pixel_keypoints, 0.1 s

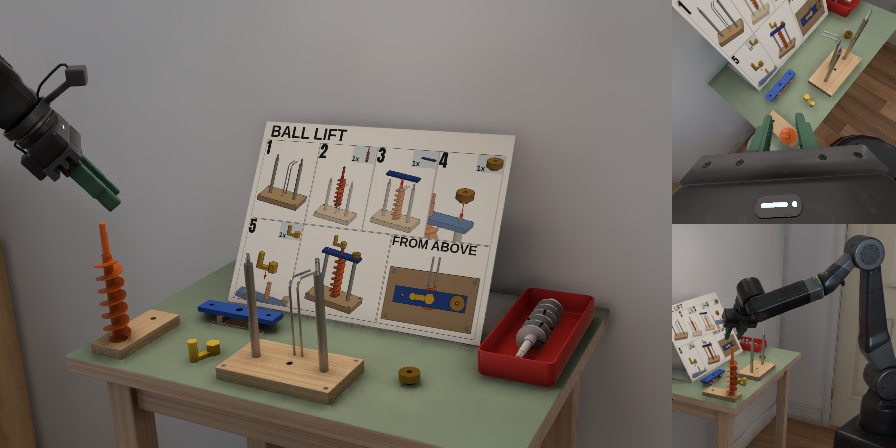R -306 -39 1162, 61 66 44, 27 35 -90, 32. Camera 531, -5 -95 -31

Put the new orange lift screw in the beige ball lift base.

R197379508263463507268477507
